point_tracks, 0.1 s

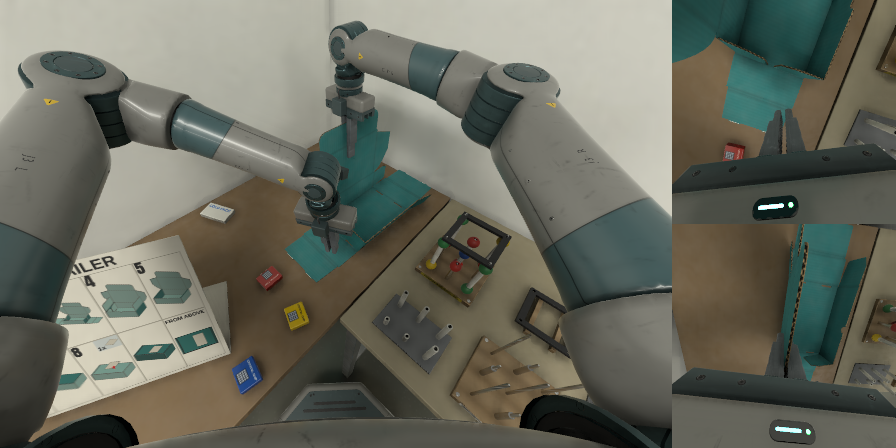R 38 -211 709, 4 66 75, 68 53 -50, 2. L -11 62 646, 8 56 82, 95 22 -24, 7. Base. Head -2 50. Camera 622, 0 -64 -77
0: (348.3, 109.3, 0.619)
1: (345.4, 149.4, 0.715)
2: (350.9, 152.4, 0.704)
10: (326.0, 220.4, 0.547)
11: (335.6, 247.5, 0.642)
12: (326.1, 245.0, 0.649)
base: (0.000, 0.000, 0.000)
head: (-0.036, 0.872)

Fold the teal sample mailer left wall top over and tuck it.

0: (348.7, 110.0, 0.622)
1: (345.9, 150.3, 0.716)
2: (350.8, 152.9, 0.706)
10: (308.1, 218.7, 0.543)
11: (322.6, 246.1, 0.637)
12: (315.3, 245.8, 0.641)
